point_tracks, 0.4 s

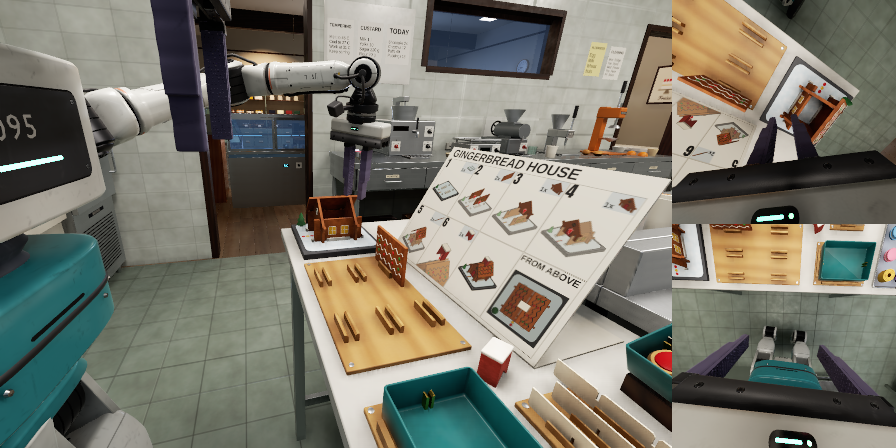R -134 -97 326, -2 94 33, 16 33 -93, 128. L 46 -78 746, -5 89 45, -82 -30 49, 27. Camera 1193, 2 -94 -33
0: (193.6, -2.8, 0.286)
1: (221.7, 128.4, 0.394)
2: (188.6, 136.6, 0.257)
10: (358.1, 141.0, 0.692)
11: (345.6, 188.7, 0.757)
12: (362.2, 193.4, 0.734)

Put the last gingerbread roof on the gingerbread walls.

0: (193.7, -2.7, 0.286)
1: (221.7, 128.5, 0.394)
2: (188.7, 136.7, 0.257)
10: (363.0, 142.4, 0.697)
11: (352.3, 194.0, 0.738)
12: (371.3, 195.4, 0.721)
